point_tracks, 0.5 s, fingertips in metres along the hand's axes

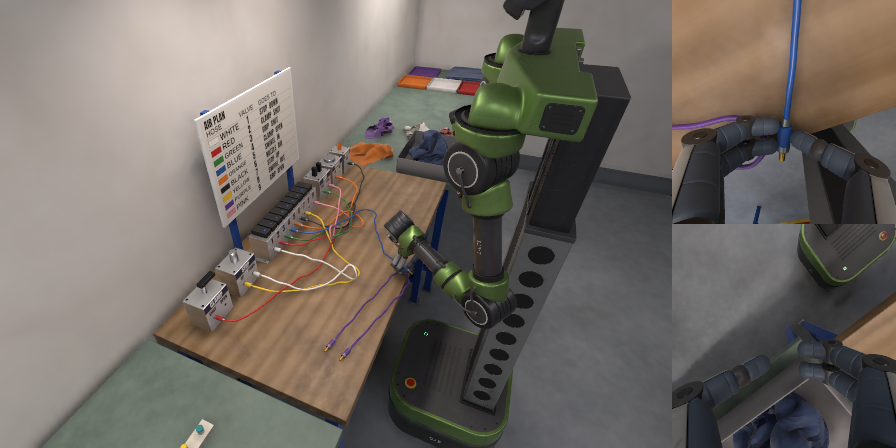R 610 -281 1725, 11 86 49, -86 33 -39, 27, tips 0 -22 129, 12 21 131, -12 21 130. L 247 163 1341, -3 81 59, 80 -33 50, 11, tips 0 15 130, 12 -13 131, -12 -13 131. Base. Camera 969, -3 -78 -62
0: (470.2, 135.8, 1.667)
1: (472.2, 160.1, 1.734)
2: (464.8, 162.9, 1.716)
3 thumb: (0.000, -0.022, 0.129)
4 index: (0.012, 0.021, 0.131)
5 middle: (-0.012, 0.021, 0.130)
10: (409.6, 242.8, 1.270)
11: (407.6, 267.3, 1.349)
12: (401.5, 270.7, 1.334)
13 thumb: (0.000, 0.015, 0.130)
14 index: (0.012, -0.013, 0.131)
15 middle: (-0.012, -0.013, 0.131)
base: (0.000, 0.000, 0.000)

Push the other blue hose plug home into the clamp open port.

0: (470.2, 135.8, 1.666)
1: (472.3, 160.1, 1.734)
2: (464.8, 162.9, 1.716)
5 middle: (-0.012, 0.022, 0.130)
10: (406.8, 237.9, 1.295)
11: (405.0, 262.2, 1.373)
12: (398.9, 265.5, 1.358)
13 thumb: (0.000, 0.015, 0.131)
14 index: (0.012, -0.013, 0.132)
